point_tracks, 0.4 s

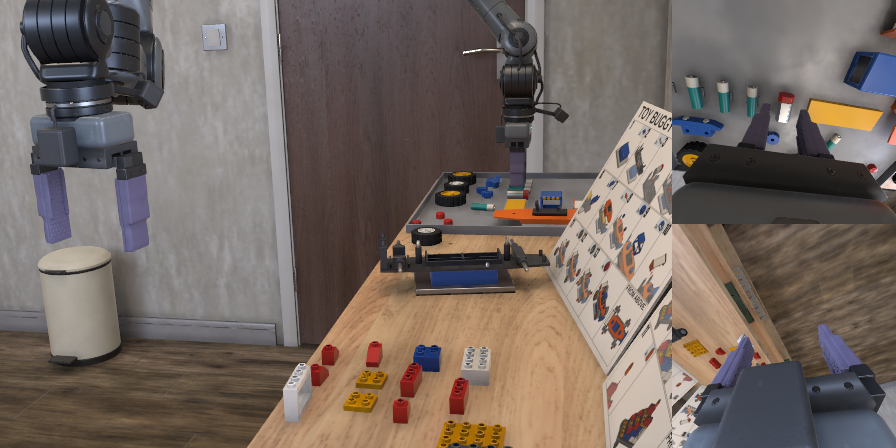R -246 9 890, 5 97 25, -89 -7 45, 94. L 388 -98 1852, 5 97 25, -27 26 -93, 38. Base. Camera 1207, -5 -97 -25
0: (79.7, 115.4, 0.860)
1: (138.3, 236.5, 0.864)
2: (53.4, 228.1, 0.916)
10: (517.5, 121.0, 1.822)
11: (516.2, 180.0, 1.825)
12: (518.2, 174.3, 1.879)
base: (0.000, 0.000, 0.000)

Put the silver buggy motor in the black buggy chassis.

0: (79.3, 115.8, 0.860)
1: (137.9, 236.8, 0.865)
2: (53.1, 228.4, 0.916)
10: (517.4, 133.0, 1.829)
11: (516.1, 191.6, 1.832)
12: (518.1, 185.6, 1.886)
